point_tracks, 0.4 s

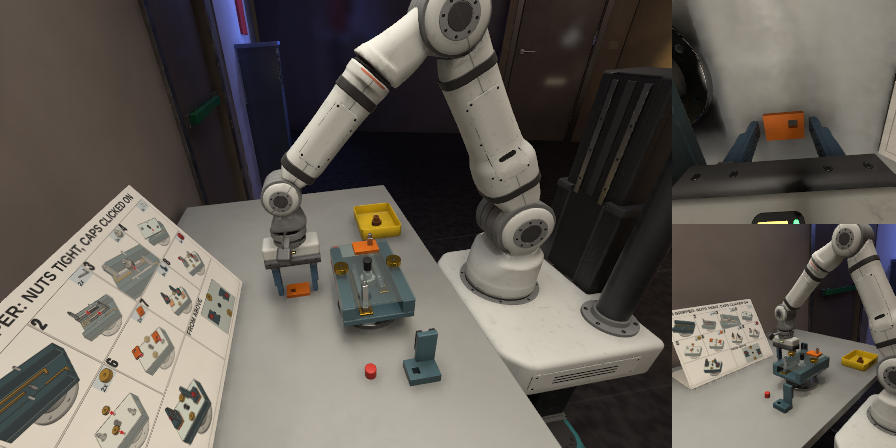R -83 136 685, 7 86 50, -99 13 -9, 63. Base. Camera 474, -6 -86 -51
0: (289.2, 239.3, 0.624)
1: (316.0, 282.6, 0.689)
2: (277.8, 288.2, 0.681)
base: (0.000, 0.000, 0.000)

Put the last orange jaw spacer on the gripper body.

0: (289.3, 239.7, 0.624)
1: (306.9, 284.1, 0.687)
2: (287.1, 286.9, 0.683)
